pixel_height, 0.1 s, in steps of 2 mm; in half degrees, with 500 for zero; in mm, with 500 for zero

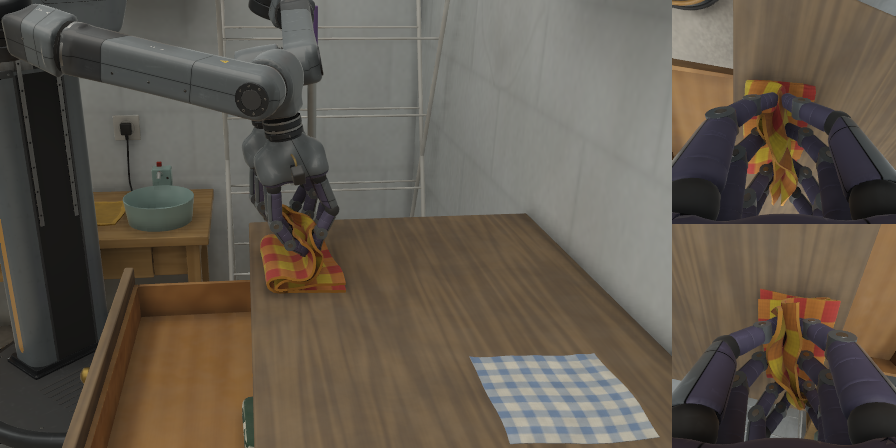R -42 458 1064, 18 98 5, -96 19 -23, 1, tips 22 -9 177, 22 11 177, -22 8 177, -22 -11 176. L -74 467 1170, 18 98 2, 94 -18 29, 0, tips 22 4 176, 22 -16 177, -22 -11 176, -22 7 175. Camera 1314, 1 38 93, 100 -1 0

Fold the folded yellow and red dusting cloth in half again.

R293219444503501495499t500536477i500449464m500451464r500548467 L281203438501503494499t500466477i500550466m500549466r500454466
